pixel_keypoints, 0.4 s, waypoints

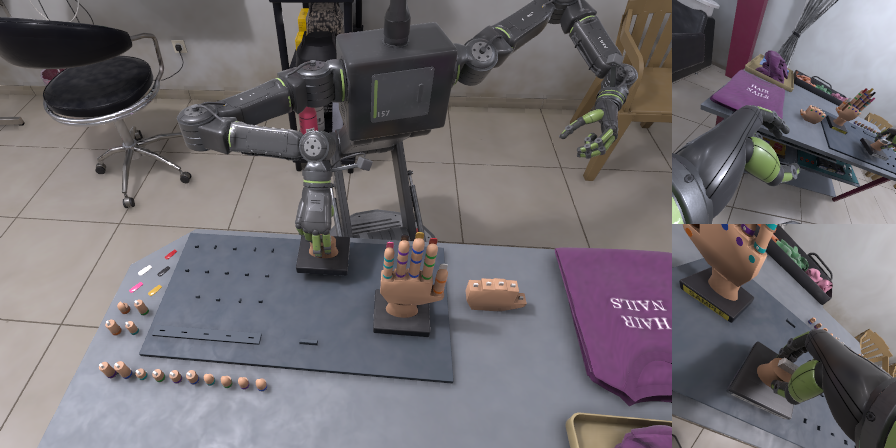R -27 43 994, 3 66 75, -10 75 -65, 25, tips 15 26 124, 25 65 125, 6 67 126, -10 43 56, -22 42 50. L 589 -201 1069, -83 52 19, -30 -70 65, 50, tips 15 -14 124, 24 -79 125, 6 -80 126, -10 -40 66, -22 -39 60. Base. Camera 871, -4 -66 -75

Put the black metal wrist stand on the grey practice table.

R561468481557515478557531487t504532487i497483494m499483493r500500500l501500500 L782338500726364503747392498t500501500m500500500r500500499l501499500 B500500500
